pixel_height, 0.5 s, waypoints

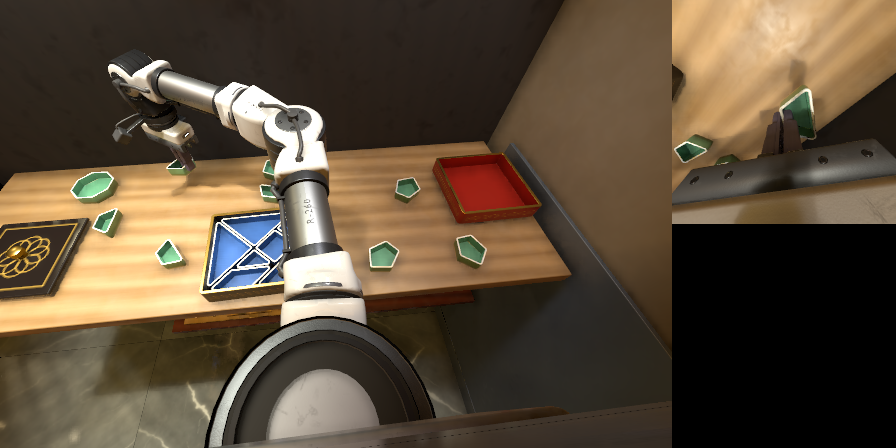R -375 477 533, 0 100 0, -89 0 46, 2. Base. Head -6 54. Camera 547, 0 81 59, 100 0 0

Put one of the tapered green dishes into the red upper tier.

R187164070500501500498 B501461500
